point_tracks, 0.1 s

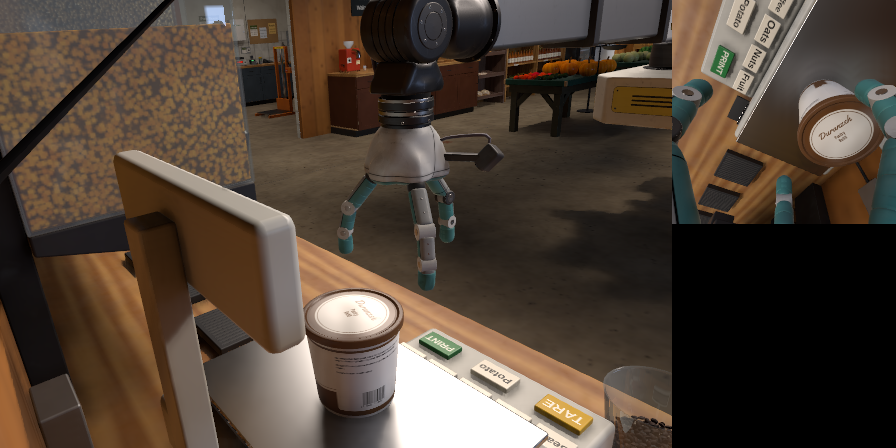R 83 30 588, 5 93 35, -78 26 -57, 134, tips 0 -75 147, 65 37 147, -65 38 147. Camera 526, -6 -93 -36
0: (404.8, 149.2, 0.546)
1: (446.5, 231.1, 0.632)
2: (356.5, 268.5, 0.544)
3: (0.000, -0.075, 0.147)
4: (0.065, 0.037, 0.147)
5: (-0.065, 0.038, 0.147)

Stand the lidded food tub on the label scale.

0: (434.4, 141.5, 0.574)
1: (471.5, 220.4, 0.660)
2: (389.7, 255.4, 0.572)
3: (0.000, -0.076, 0.147)
4: (0.064, 0.037, 0.147)
5: (-0.065, 0.037, 0.147)
